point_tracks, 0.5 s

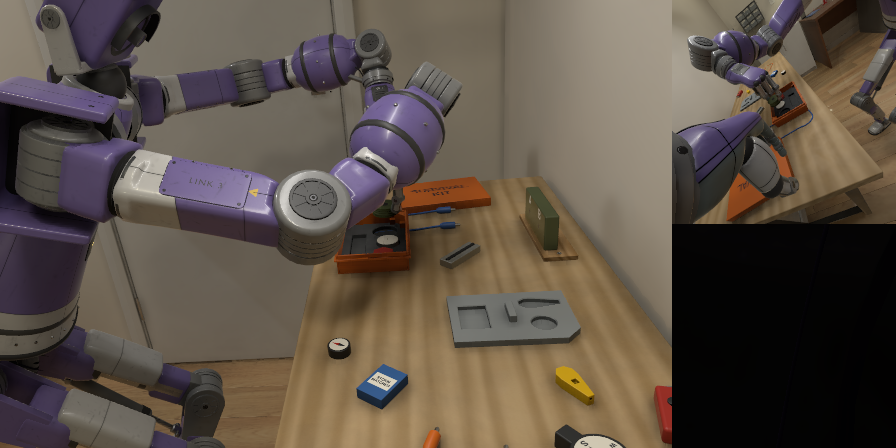R 82 -38 980, 11 91 41, -68 -24 70, 24, tips 15 19 124, 15 72 125, 6 45 63, -10 42 56. L 91 -149 1185, 11 91 41, -5 -40 91, 22, tips 16 -21 125, 15 -72 126, 7 -43 74, -10 -40 66. Base. Camera 451, -11 -91 -41
0: (376.7, 134.2, 0.931)
1: (391.6, 204.0, 0.965)
2: (372.8, 198.6, 0.996)
3: (0.015, 0.019, 0.124)
4: (0.015, 0.072, 0.125)
5: (0.006, 0.045, 0.063)
6: (-0.010, 0.042, 0.056)
10: (373.7, 94.8, 1.136)
11: (377.4, 149.1, 1.204)
12: (379.7, 154.8, 1.166)
13: (0.016, -0.021, 0.125)
14: (0.015, -0.072, 0.126)
15: (0.007, -0.043, 0.074)
16: (-0.010, -0.040, 0.066)
base: (0.000, 0.000, 0.000)

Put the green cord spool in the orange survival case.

0: (375.4, 147.0, 0.957)
1: (387.5, 213.3, 0.997)
2: (375.1, 209.9, 1.017)
3: (0.016, 0.031, 0.122)
4: (0.016, 0.060, 0.123)
10: (373.7, 94.8, 1.136)
11: (377.4, 149.2, 1.204)
12: (379.7, 154.9, 1.166)
13: (0.015, -0.021, 0.125)
14: (0.015, -0.071, 0.126)
